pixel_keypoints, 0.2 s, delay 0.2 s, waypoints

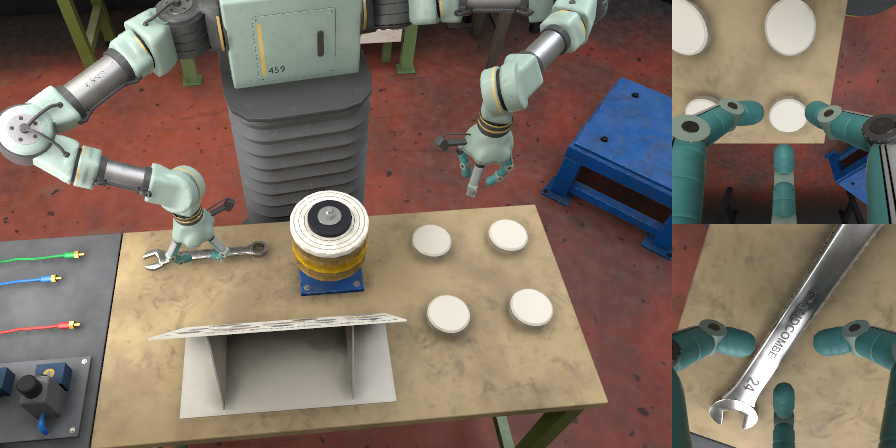R -304 64 1336, -1 56 83, 11 83 -55, 49, tips 0 -32 133, 29 16 133, -28 16 133. L 283 -87 1181, 0 59 81, -58 -66 48, 38, tips 0 27 147, 24 -13 147, -23 -13 147. Base. Camera 1936, 0 -59 -80

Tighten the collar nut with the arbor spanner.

R351472462361501464361536466t500499501i500501500m501500500 L652371501628420502650449499t500501500i500500500m500500500
